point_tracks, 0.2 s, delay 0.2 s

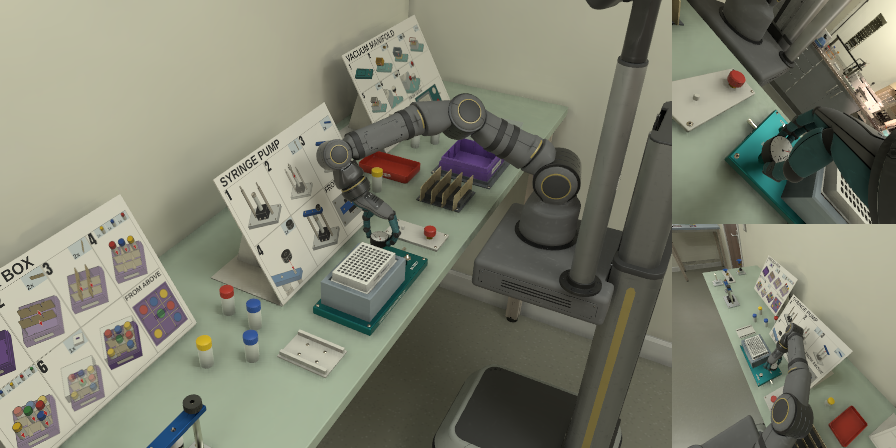R 98 28 1577, 1 82 57, 89 25 -38, 37, tips 12 14 104, 18 63 105, 3 64 105. Base. Camera 974, -1 -83 -56
0: (380.4, 189.9, 1.510)
1: (367.4, 232.5, 1.588)
2: (390.7, 239.0, 1.567)
3: (0.012, 0.014, 0.104)
4: (0.018, 0.063, 0.105)
5: (0.003, 0.064, 0.105)
base: (0.000, 0.000, 0.000)

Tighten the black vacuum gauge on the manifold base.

0: (381.4, 190.2, 1.508)
1: (377.7, 230.9, 1.592)
2: (381.9, 241.5, 1.558)
3: (0.014, 0.024, 0.103)
4: (0.018, 0.058, 0.104)
5: (0.003, 0.061, 0.104)
